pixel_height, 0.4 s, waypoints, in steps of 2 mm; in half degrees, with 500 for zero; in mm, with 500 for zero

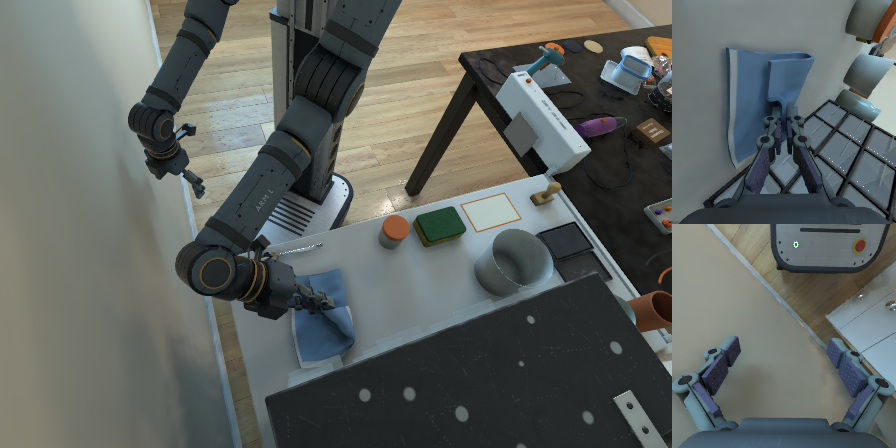R -298 796 515, 0 100 0, 91 0 -42, 106. L 56 618 172, 76 65 -2, 61 -70 36, 3. Camera 1450, 11 87 47, 99 -13 0

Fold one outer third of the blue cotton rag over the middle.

R180185327500500500500 L322303417499500500508
